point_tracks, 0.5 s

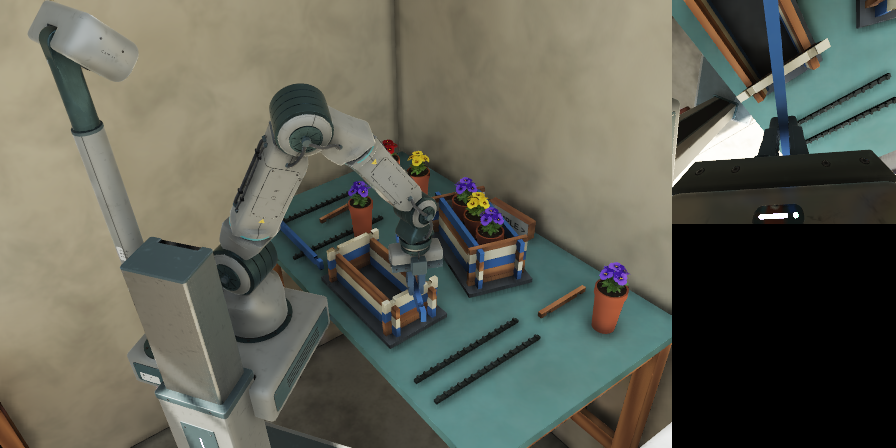R 181 146 1405, 8 81 59, 99 -13 4, 11. Base. Camera 1913, -9 -81 -59
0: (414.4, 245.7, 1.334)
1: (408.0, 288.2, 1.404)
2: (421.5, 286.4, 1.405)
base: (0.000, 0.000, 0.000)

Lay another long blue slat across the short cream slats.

0: (379.3, 231.0, 1.394)
1: (376.3, 273.4, 1.460)
2: (385.8, 269.6, 1.469)
